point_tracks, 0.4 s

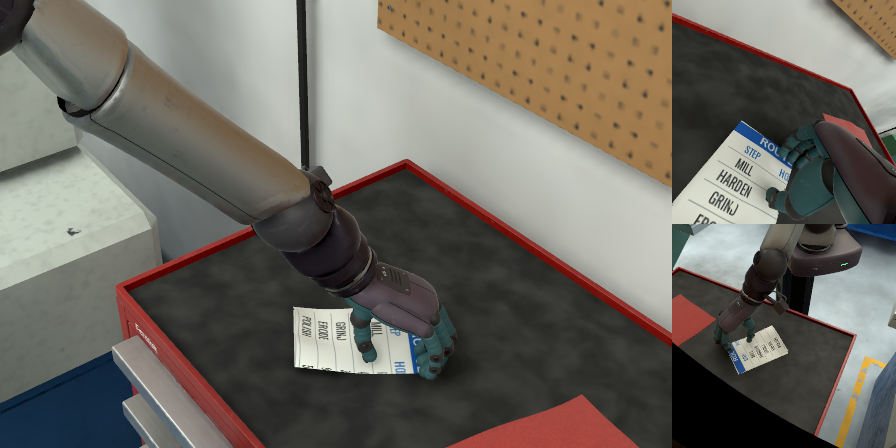R 65 137 989, -3 78 62, 100 -2 7, 41, tips 15 19 124, 21 75 125, 4 76 124, -13 75 122, -28 77 110. Camera 720, 1 -80 -60
0: (403.7, 266.4, 0.914)
1: (366.9, 350.6, 0.987)
2: (423.1, 349.0, 0.991)
3: (0.015, 0.019, 0.124)
4: (0.021, 0.075, 0.125)
5: (0.004, 0.076, 0.124)
6: (-0.013, 0.075, 0.122)
7: (-0.028, 0.077, 0.110)

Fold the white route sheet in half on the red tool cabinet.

0: (394.5, 274.4, 0.916)
1: (347.4, 359.0, 0.986)
2: (423.4, 354.7, 0.996)
3: (0.015, 0.007, 0.124)
4: (0.021, 0.085, 0.125)
5: (0.004, 0.086, 0.125)
6: (-0.013, 0.082, 0.122)
7: (-0.028, 0.083, 0.110)
